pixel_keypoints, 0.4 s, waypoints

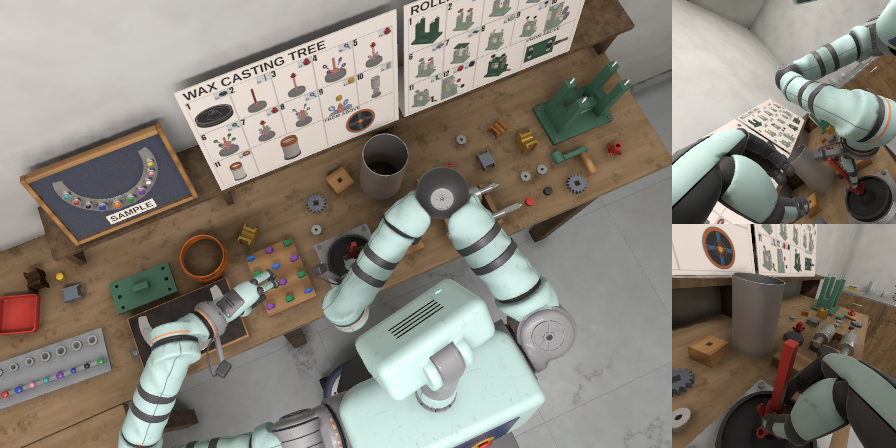R 37 68 1300, -32 -17 93, 83 -53 18, 5, tips 14 28 105, 13 54 105, 6 37 55. L -128 124 1093, 39 -6 92, -59 75 30, 24, tips 13 -21 104, 18 -57 105, 4 -58 105. Base. Camera 1337, 0 -28 -96

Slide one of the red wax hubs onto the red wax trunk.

R536565502512549503519542502t501506498i501494499m500499501 L395616500423613501438584499t500501500i500498500m500500500 B500500500
